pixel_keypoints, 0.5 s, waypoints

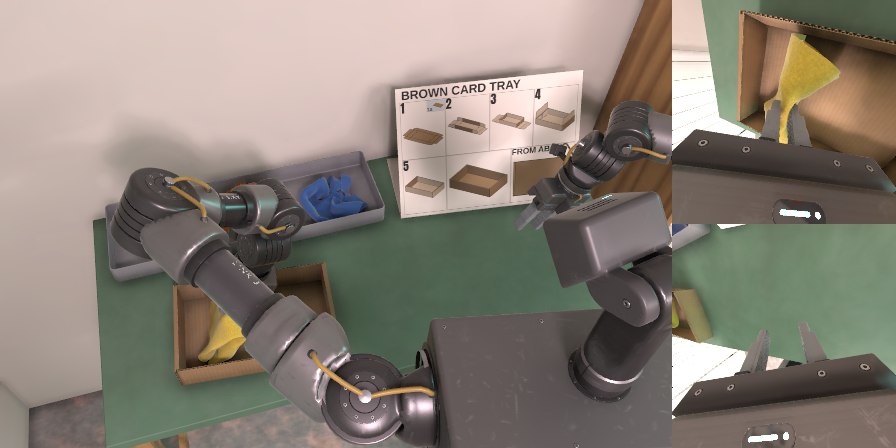R 393 -3 1327, -41 58 71, 85 -3 52, 41. L -208 162 1266, -40 61 68, 90 13 42, 11. Base. Camera 1203, -2 -61 -79

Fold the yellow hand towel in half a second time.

R729442500 L394527435386586441373584444 B500500500
